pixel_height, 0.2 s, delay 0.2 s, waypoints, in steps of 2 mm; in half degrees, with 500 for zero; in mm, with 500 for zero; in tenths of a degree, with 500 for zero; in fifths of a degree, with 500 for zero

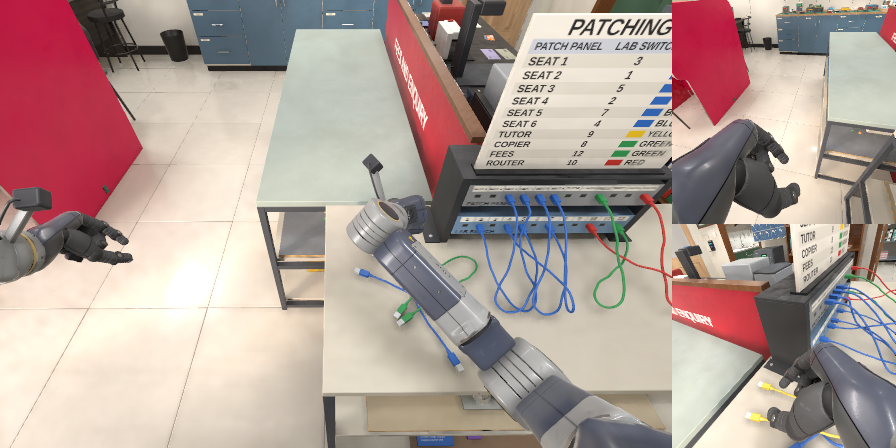R 129 508 520, -18 71 68, 97 0 26, 15, tips 15 25 124, 15 68 125, 6 43 74, -10 40 66, -22 39 59. L -364 432 344, 46 85 28, 53 -1 -85, 15, tips 15 -26 124, 15 -69 125, 7 -43 74, -10 -40 66, -22 -39 60. Base. Head 0 47. Camera 1493, 0 73 68, 100 0 0

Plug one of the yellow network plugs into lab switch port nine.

R386219453500499500499t500500500i500499500m500500500r500501500l500500500 L121247531500499500499t500500500i500500500m499500499r500500499l500500500 B500500500 E499500
